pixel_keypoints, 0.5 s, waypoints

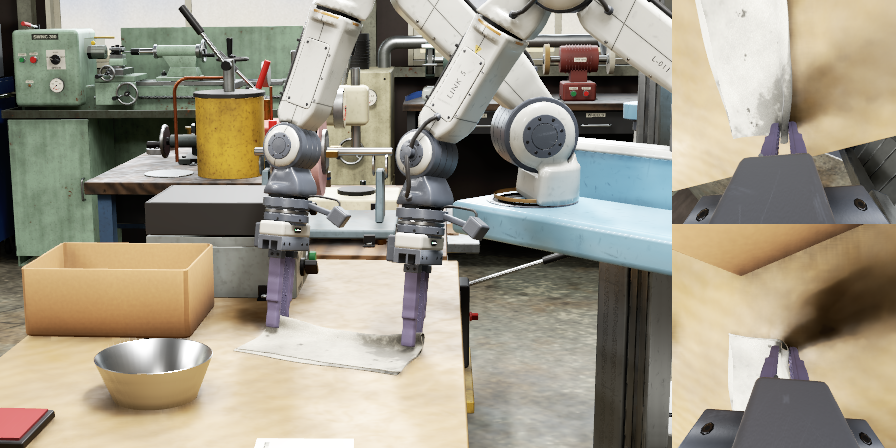R -83 134 1584, -9 100 1, 45 3 89, 15. L 102 151 1492, -8 100 0, 45 3 89, 13. Camera 451, -1 -98 -19

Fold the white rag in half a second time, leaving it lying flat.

R452507506444633513456627513 L586526506587653515577660513
